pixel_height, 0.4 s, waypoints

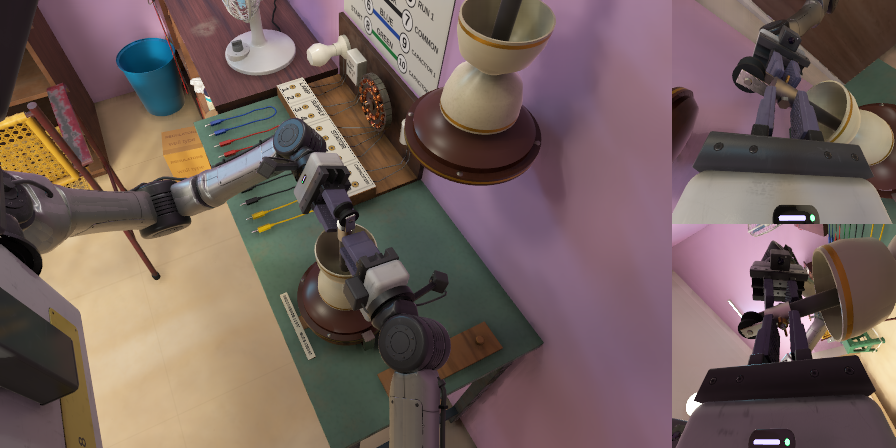R 19 594 364, -43 7 90, -12 98 -13, 16. L -7 594 417, 39 1 -92, -40 90 -16, 22. Base. Camera 866, -1 83 56, 100 2 0

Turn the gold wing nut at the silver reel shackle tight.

R360261281500500500524 L326199283500500500518 B500500500
